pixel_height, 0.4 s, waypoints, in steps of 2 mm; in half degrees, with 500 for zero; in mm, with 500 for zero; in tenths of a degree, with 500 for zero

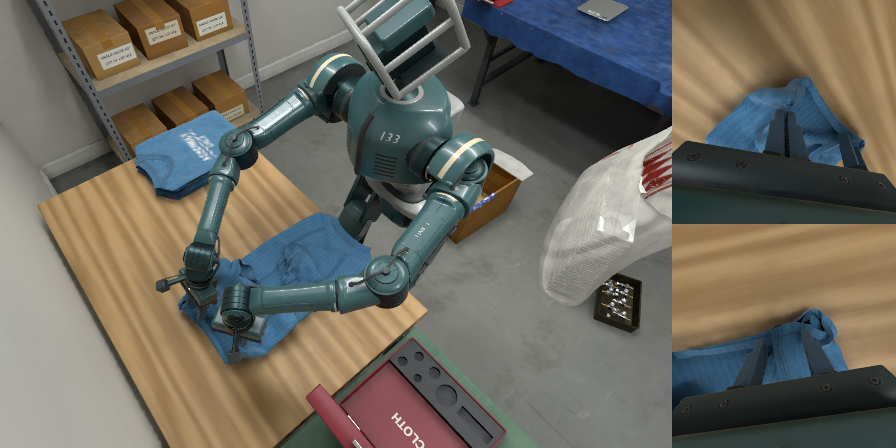R -369 1026 498, -26 95 -17, -65 -5 76, 44. L -225 978 394, -13 99 4, -97 -14 22, 2. Base. Camera 1871, 0 80 60, 100 0 0

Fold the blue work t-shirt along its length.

R196310415497500498500 L241338446500500500498 B500500500
